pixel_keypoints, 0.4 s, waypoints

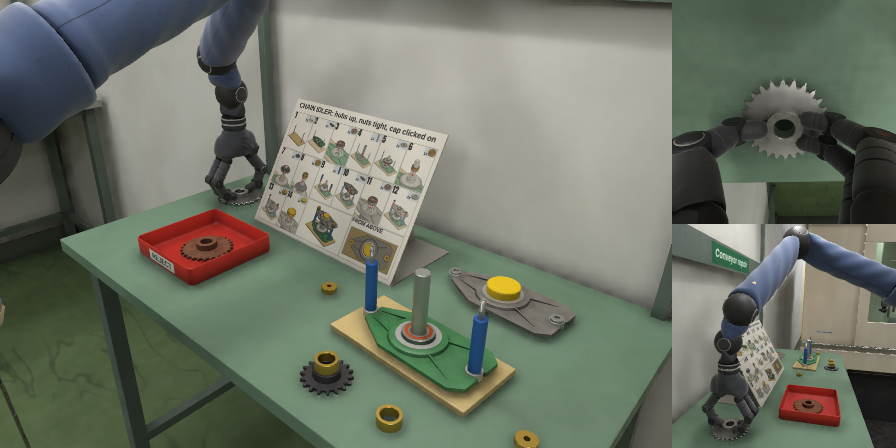R -249 -76 1427, 0 90 44, -74 29 -60, 35, tips 0 -30 158, 15 28 160, -15 26 160. Base. Camera 562, 0 -90 -44

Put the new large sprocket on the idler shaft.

R400375490410439487398444494t500512496i500489497m500492497 B500500500
